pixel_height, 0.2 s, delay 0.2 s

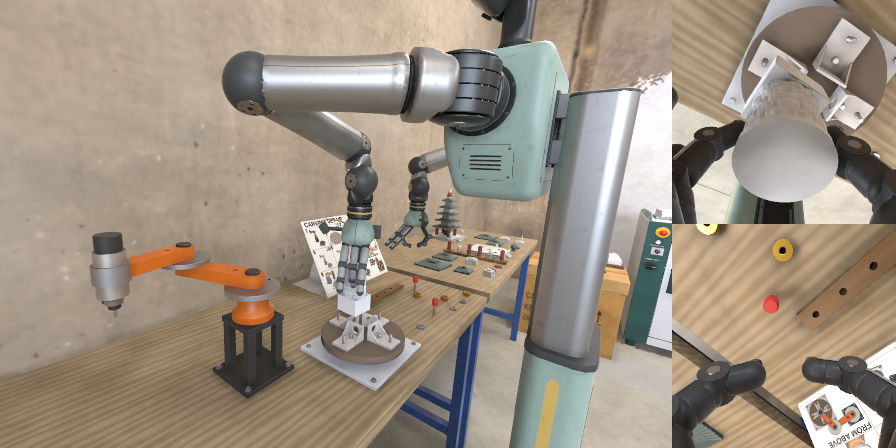R 315 316 1200, 0 100 0, -98 0 -20, 22, tips 0 -21 129, 23 101 130, 0 19 131, -23 102 129. L 59 275 746, -1 100 0, 23 0 97, 49, tips 0 35 145, 23 -78 145, 0 -32 146, -23 -78 145. Base. Camera 496, 1 19 98, 100 -4 0

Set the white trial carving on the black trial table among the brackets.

R413246180500500500501t500500500i500502499m500501500r500499500 L365277201500493499485t500480494i500500500m500530490r500500500 B500500500
